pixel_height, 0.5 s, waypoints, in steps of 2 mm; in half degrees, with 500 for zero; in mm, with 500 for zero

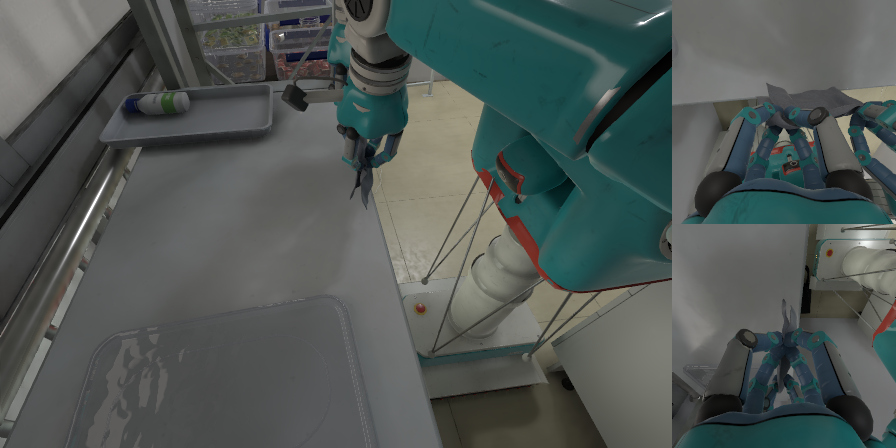R 25 266 446, -2 99 -12, 79 -6 -62, 2, tips 0 -9 121, 7 0 120, 0 7 120, -4 0 119. L 34 273 350, -5 98 21, -78 -17 60, 3, tips 0 10 123, 11 0 123, 0 -7 123, -8 0 123. Camera 1328, -1 77 64, 100 2 0

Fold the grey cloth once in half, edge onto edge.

R300116533497502525498t500510494i484500490m500485491r512500493 L303159529497497525497t500493496i489500494m500512493r511500494
